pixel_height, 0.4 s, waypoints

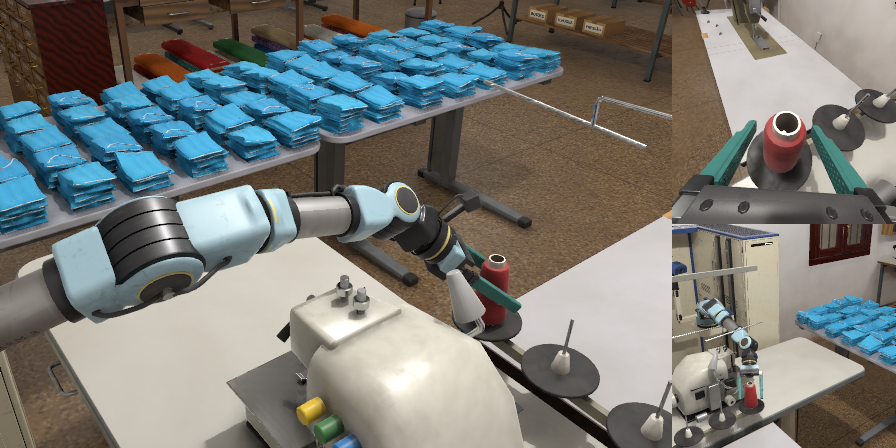R 275 614 840, 78 62 9, 11 0 -99, 80. Camera 766, 1 51 86, 100 -2 0

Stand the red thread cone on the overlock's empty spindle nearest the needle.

R471262202499498500500
